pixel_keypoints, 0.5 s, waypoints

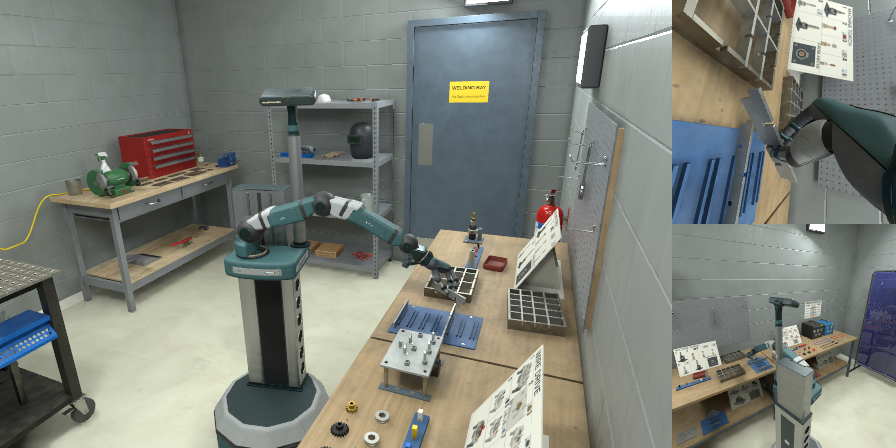R 430 253 1698, 28 92 -27, 91 -16 39, 1, tips 16 39 124, 21 54 126, 4 55 125. Base. Camera 900, -3 -95 -32

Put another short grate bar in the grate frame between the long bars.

R601553500610597501612597499t502517494i499487495m501495497 B655522663
